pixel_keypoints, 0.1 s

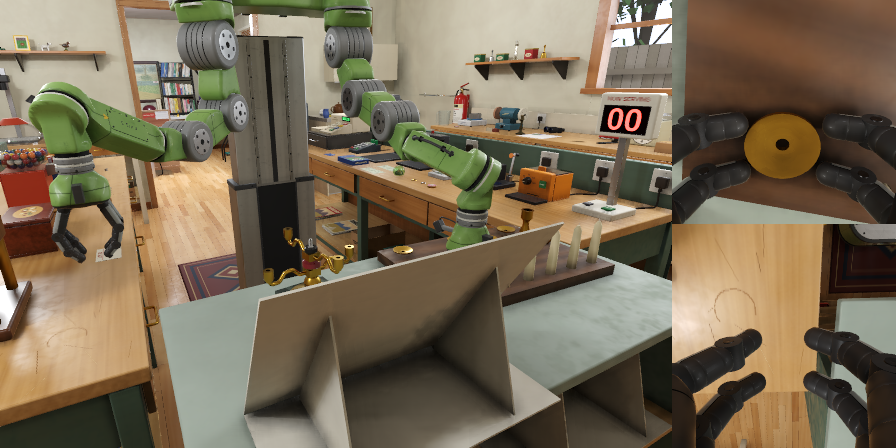R -454 48 772, 2 94 33, 89 -17 42, 29, tips 18 -23 147, 18 22 147, -18 22 147, -18 -22 147. L 276 139 876, 2 94 33, 81 -21 55, 46, tips 19 31 130, 18 -31 130, -18 -31 130, -18 31 130. Base. Camera 1321, -2 -94 -33

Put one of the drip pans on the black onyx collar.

R245444500243540499276532502t500500499i500500500m500500500r500500500 L632517501635590499618601503t500496500i500505500m500505500r500495500 B500500500
